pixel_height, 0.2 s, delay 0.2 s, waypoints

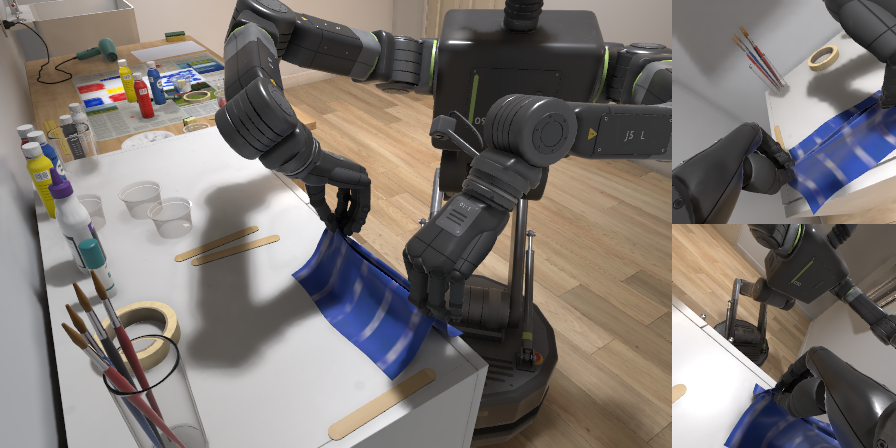R -13 402 577, 4 100 -1, 81 -2 59, 0, tips 14 39 125, 20 52 126, 4 49 126, -13 47 121, -28 50 110. L 97 406 413, -2 100 -2, 81 3 59, 0, tips 15 -38 125, 22 -51 126, 4 -50 125, -12 -47 122, -28 -49 109. Camera 482, -2 58 82, 100 4 0

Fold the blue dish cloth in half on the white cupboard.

R369189114499502494500t505534483i500482491m501489494r500500500l500500500 L464263110498504505500t504465482i497521490m501508496r500500500l500499500
